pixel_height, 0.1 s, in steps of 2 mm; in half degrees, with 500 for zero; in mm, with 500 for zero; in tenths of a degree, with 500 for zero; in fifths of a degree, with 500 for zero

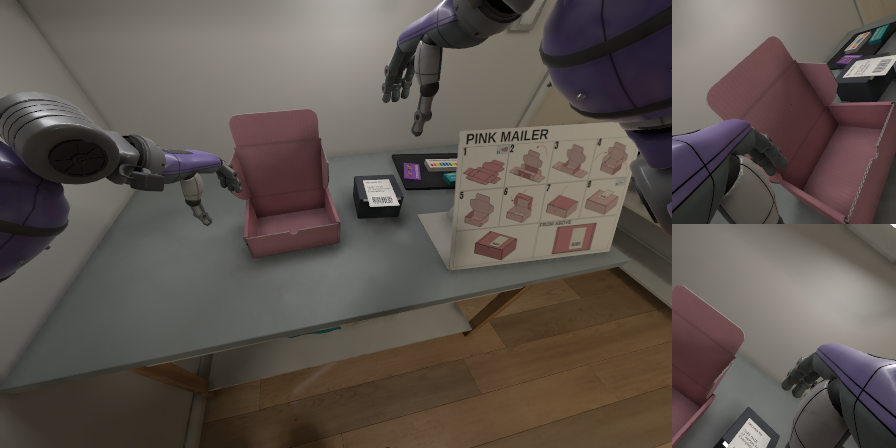R 105 125 371, -5 99 17, -28 -17 94, 80, tips 15 -1 124, 21 94 125, 4 95 125, -12 95 122. L -225 284 337, 3 99 12, -33 13 -93, 74, tips 15 -2 125, 21 -91 125, 4 -92 125, -13 -92 121. Base. Head -11 46. Camera 1231, 0 72 70, 100 0 0

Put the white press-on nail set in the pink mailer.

R402108553t500500500i500500500m500500500r500500500 L213186492498481499499t500500500i500500500m500500500 B500500500
